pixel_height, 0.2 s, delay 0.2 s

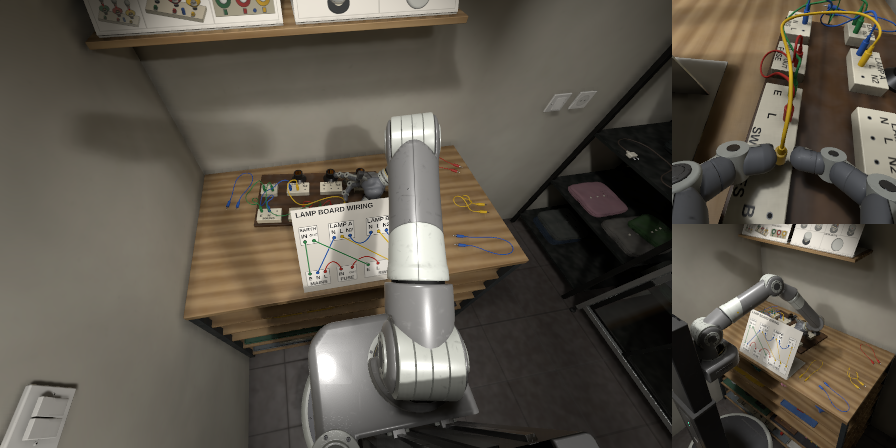R 34 806 661, -76 64 -12, -18 -3 98, 11, tips 0 -19 158, 30 125 156, 0 16 160, -30 125 157. Base. Head -9 55. Camera 876, 0 82 57, 100 0 0

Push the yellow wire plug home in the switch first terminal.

R343201081498499509499t500500500i500500500m500500500r500500500 B500500500
